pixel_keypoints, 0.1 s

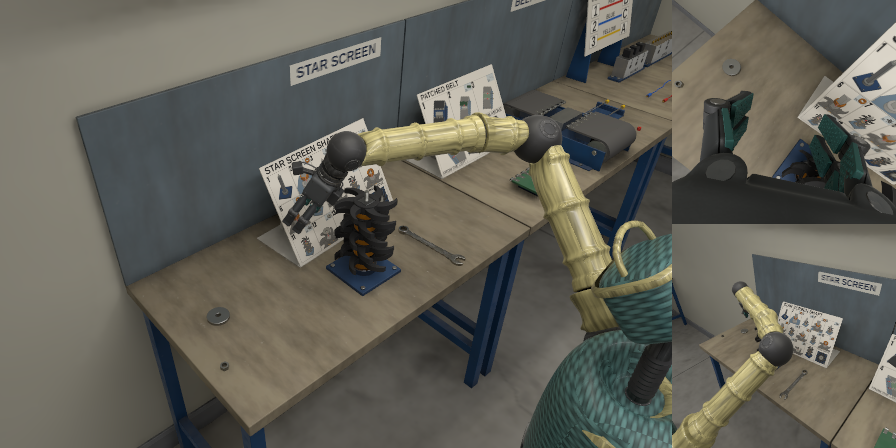R -83 -25 1390, -46 57 68, 41 -54 73, 84. Base. Camera 1062, 0 -80 -60

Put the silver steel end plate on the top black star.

R469465499438525502460490500 B500500500
